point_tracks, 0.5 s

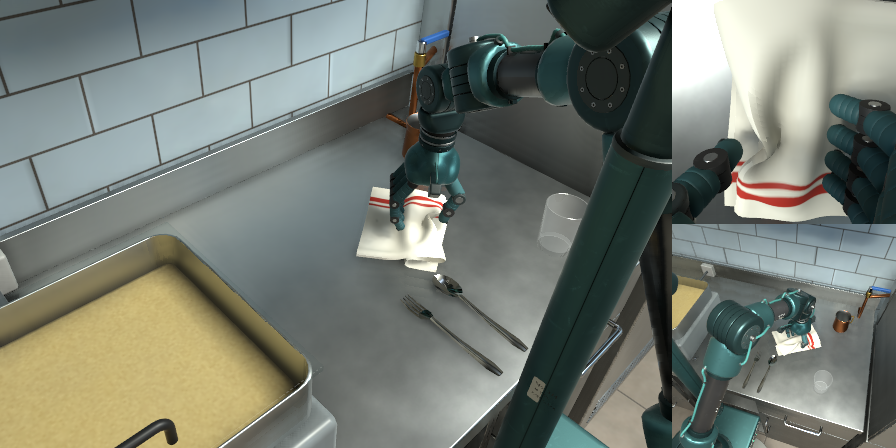R 156 -21 1071, -6 77 64, -99 -10 2, 61, tips 0 -40 145, 35 39 146, 12 39 147, -12 39 147, -35 38 146. Camera 697, 4 -77 -64
0: (432.5, 155.4, 0.995)
1: (443.7, 213.5, 1.070)
2: (399.1, 209.0, 1.072)
3: (0.000, -0.040, 0.145)
4: (0.035, 0.039, 0.146)
5: (0.012, 0.039, 0.147)
6: (-0.012, 0.039, 0.147)
7: (-0.035, 0.038, 0.146)

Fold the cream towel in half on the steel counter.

0: (434.4, 140.8, 0.977)
1: (445.9, 200.9, 1.053)
2: (400.0, 196.3, 1.054)
3: (0.000, -0.041, 0.145)
4: (0.035, 0.039, 0.147)
7: (-0.035, 0.039, 0.147)
